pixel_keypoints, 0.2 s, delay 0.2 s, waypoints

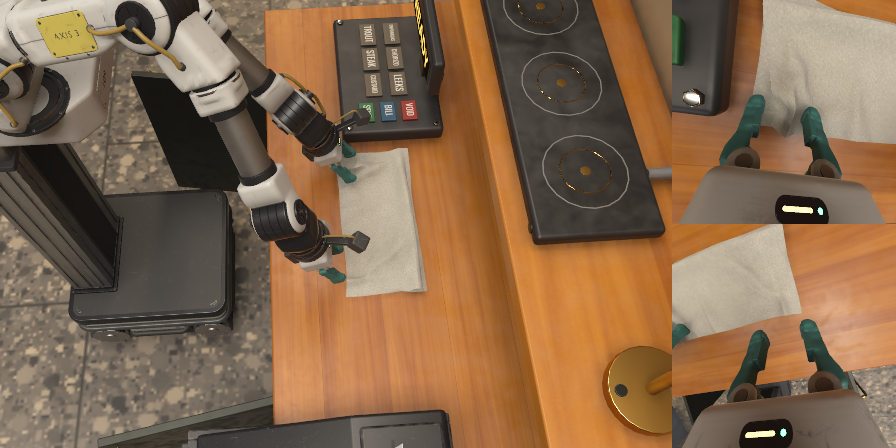R -1 63 1100, 41 38 83, 6 89 -44, 35. L 23 -115 1283, 49 39 78, 0 89 -45, 42. Camera 2013, 0 -45 -89

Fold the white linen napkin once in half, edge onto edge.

R466516501497533500499578500 L471340463504412465504367468
